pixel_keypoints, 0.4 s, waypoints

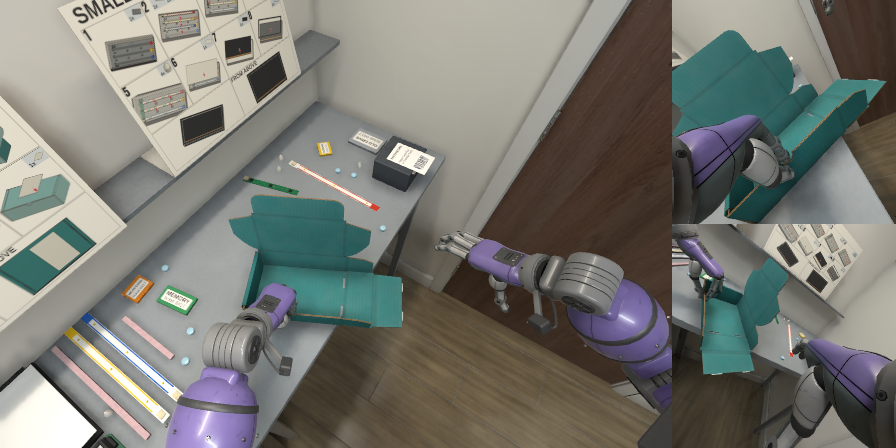R 266 108 693, -7 45 89, -65 -70 30, 96, tips 15 -36 106, 21 130 107, 4 130 108, -12 131 104. L -105 194 738, 1 47 88, -33 84 -44, 0, tips 17 -41 124, 22 -54 126, 5 -51 124, -12 -47 121. Base. Camera 1620, 0 -56 -83

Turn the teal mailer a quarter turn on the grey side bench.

R659546500653611500609548500t500500500i500501500m500500500r500500500 L432605507441634506447623504t500471485i497523489m500504498r501503498 B500500500
